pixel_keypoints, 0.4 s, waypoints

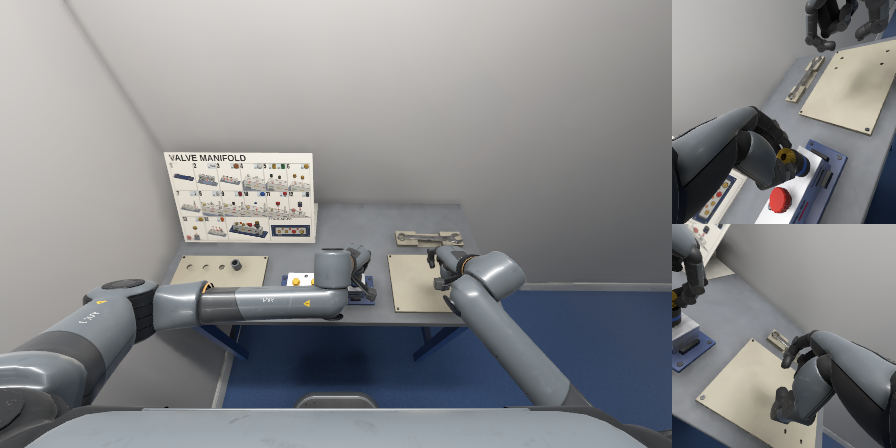R 270 135 664, 0 63 78, -1 -78 63, 16, tips 17 24 107, 26 69 109, 6 44 75, -13 40 66. L 58 139 692, -1 62 79, -49 68 -54, 20, tips 17 -29 123, 25 -65 124, 6 -66 124, -13 -40 59. Base. Head 0 52. Camera 751, 0 -62 -78

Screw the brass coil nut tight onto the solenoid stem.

R615537501601584497597562504t500500500i500500500m500500499r500500500 L522538503514574514523571489t500489497i500503499m500506498r500499498 B500500500 E500500
